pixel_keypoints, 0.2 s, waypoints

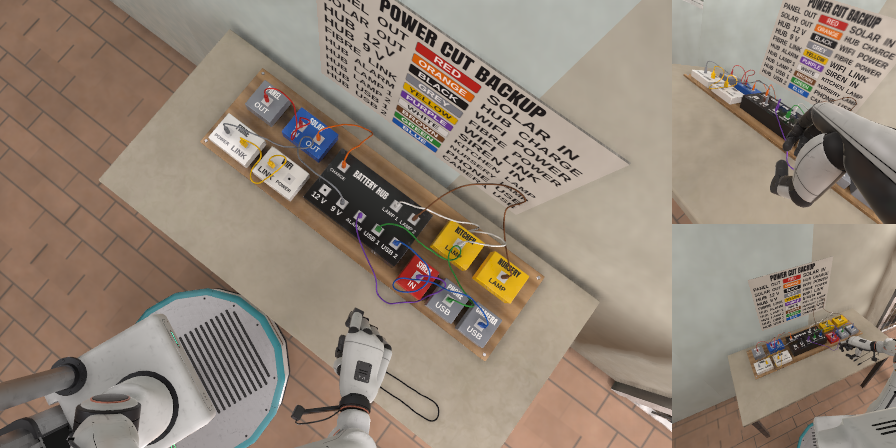R 26 255 1128, -11 -21 97, 34 -93 -16, 8, tips 25 46 155, 25 88 157, 9 62 105, -14 57 94, -30 55 85. Base. Camera 1277, 0 -15 -99

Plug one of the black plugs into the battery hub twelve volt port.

R525712513513683511516672513t500500500i500500500m500500500r500500500l500500500 B500500500
